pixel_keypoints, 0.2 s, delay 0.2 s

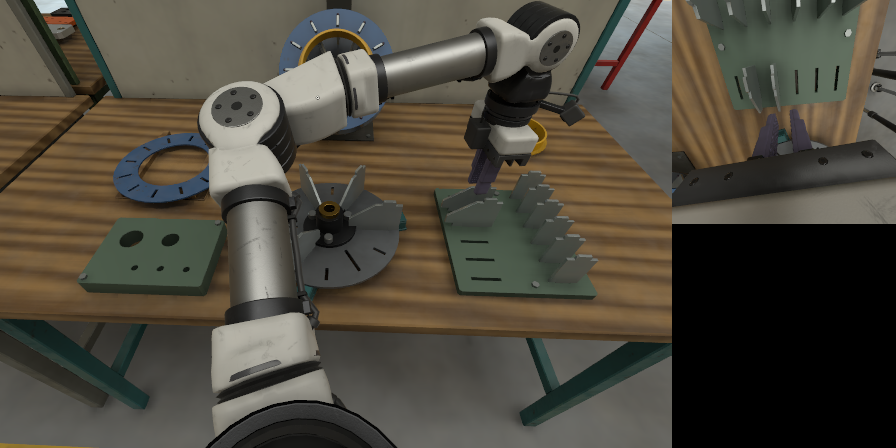R 243 -71 563, 0 68 73, 10 73 -68, 18. Base. Camera 501, 0 -68 -73

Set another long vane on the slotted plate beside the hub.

R680358555651437546657459548
